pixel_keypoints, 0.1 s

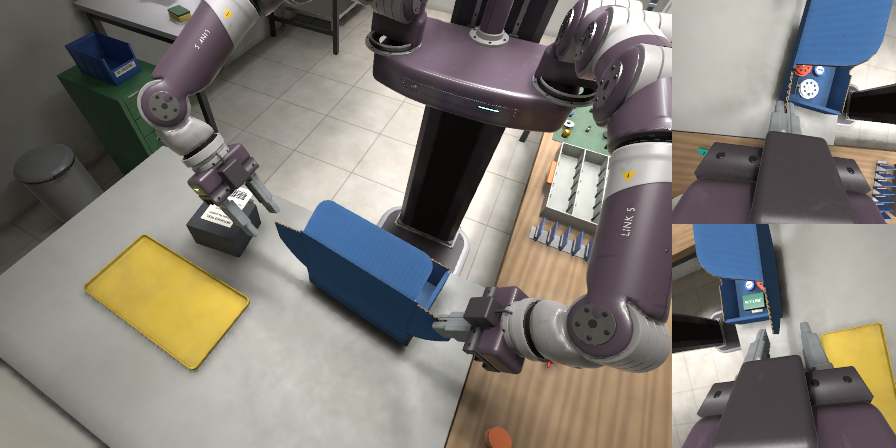R -130 -10 615, 50 70 51, -56 71 -43, 46. L 163 152 531, -45 22 86, 50 -74 45, 2. Base. Camera 710, 0 -60 -80

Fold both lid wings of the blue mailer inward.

R383401511440465507414504509 L678654502610643500605659503 B500500500
